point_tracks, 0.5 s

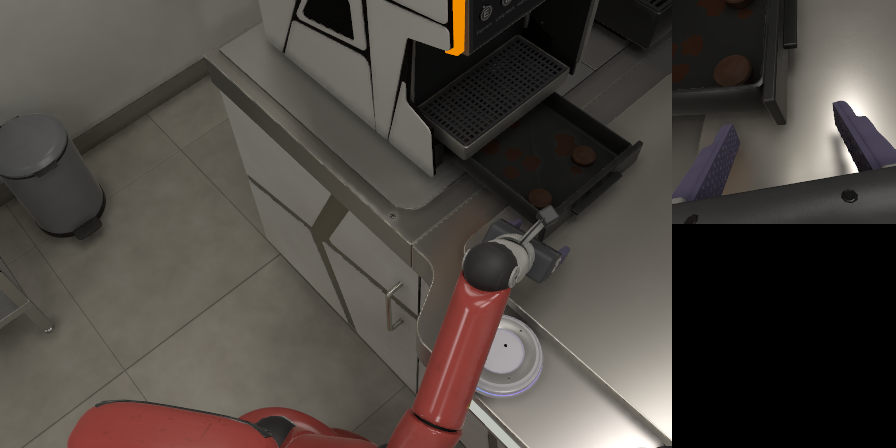R 342 25 1223, 54 -17 82, 76 51 -40, 80. Camera 2032, -9 -54 -84
0: (514.1, 252.6, 1.125)
1: (513.0, 223.1, 1.243)
2: (564.8, 253.6, 1.203)

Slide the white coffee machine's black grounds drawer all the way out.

0: (499.6, 261.8, 1.080)
1: (499.9, 230.3, 1.199)
2: (553.3, 262.2, 1.159)
